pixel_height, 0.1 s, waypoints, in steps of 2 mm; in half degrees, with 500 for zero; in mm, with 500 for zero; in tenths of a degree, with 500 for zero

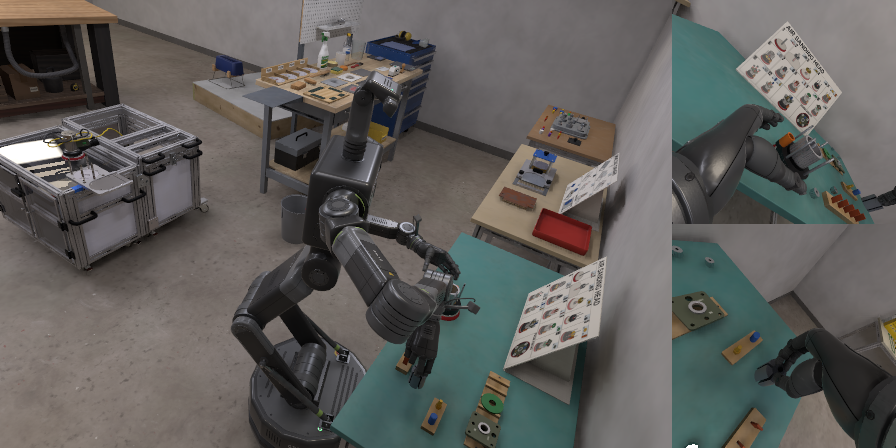R 355 907 717, 0 100 0, -24 0 -97, 9, tips 16 35 124, 24 60 125, 7 58 125, -10 43 56, -22 42 52. L 509 936 1157, -2 9 -100, -100 0 2, 96, tips 15 12 123, 21 -106 124, 4 -106 125, -13 -107 122, -28 -104 102. Base. Camera 1840, 8 56 82, 99 -14 0

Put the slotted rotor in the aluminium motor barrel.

R432336481500467500491t501519493i498491497m499489495r500500500l500500500 L440270452500500500500 B500500500
